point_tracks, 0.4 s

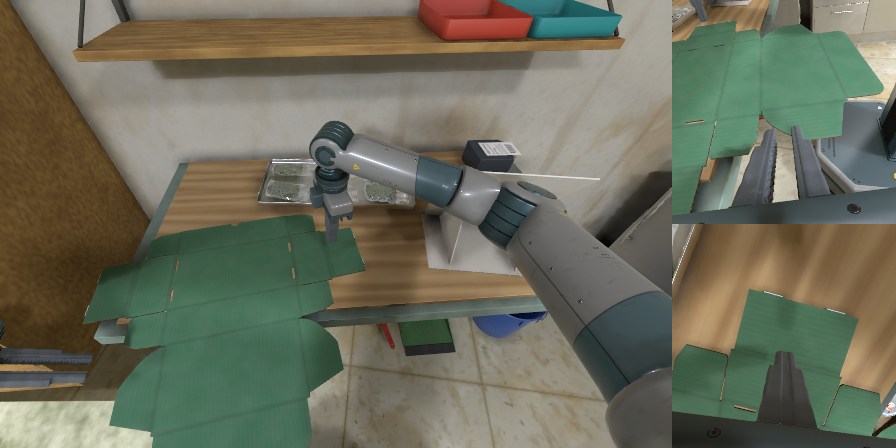R -11 32 737, -2 68 73, 33 69 -64, 0. L -440 249 513, 80 27 53, 22 70 -68, 18. Base. Head 0 46. Camera 1436, 0 -69 -72
0: (330.9, 200.1, 0.649)
1: (329.1, 233.1, 0.743)
2: (331.7, 238.9, 0.730)
10: (-20.4, 366.5, 0.449)
11: (75.7, 378.7, 0.500)
12: (83.7, 355.9, 0.526)
base: (0.000, 0.000, 0.000)
head: (-0.002, 0.802)

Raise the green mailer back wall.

0: (336.4, 208.0, 0.675)
1: (335.3, 239.2, 0.768)
2: (337.1, 245.0, 0.755)
10: (-13.0, 399.5, 0.471)
11: (79.8, 403.3, 0.523)
12: (85.2, 386.7, 0.542)
